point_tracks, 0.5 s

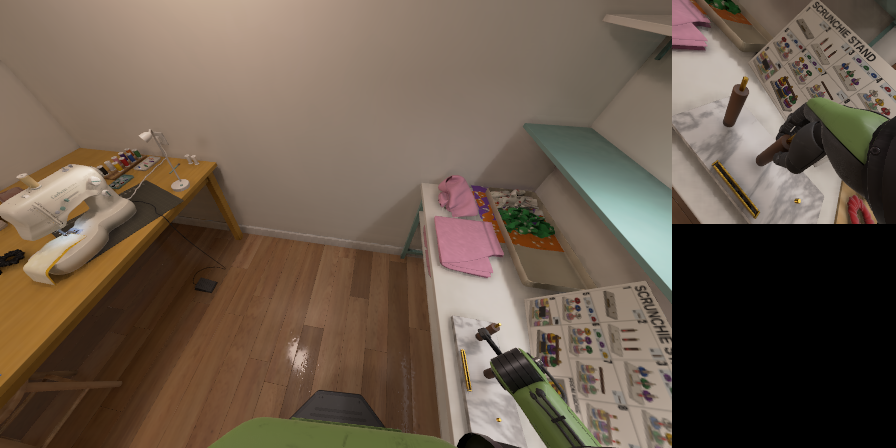R 455 398 608, -1 67 74, 99 -11 11, 14, tips 16 32 124, 24 63 125, 5 59 124, -10 44 56. Base. Head 5 48. Camera 1584, 0 -67 -74
0: (531.9, 360.2, 0.519)
1: (496.9, 370.8, 0.606)
2: (508.2, 368.5, 0.610)
3: (0.016, 0.032, 0.124)
4: (0.024, 0.063, 0.125)
5: (0.005, 0.059, 0.124)
6: (-0.010, 0.044, 0.056)
base: (0.000, 0.000, 0.000)
head: (0.086, 0.837)

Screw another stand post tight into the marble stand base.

0: (531.8, 358.7, 0.520)
1: (498.6, 367.8, 0.610)
2: (506.3, 368.8, 0.609)
3: (0.022, 0.064, 0.109)
4: (0.021, 0.045, 0.118)
5: (0.005, 0.051, 0.120)
head: (0.087, 0.840)
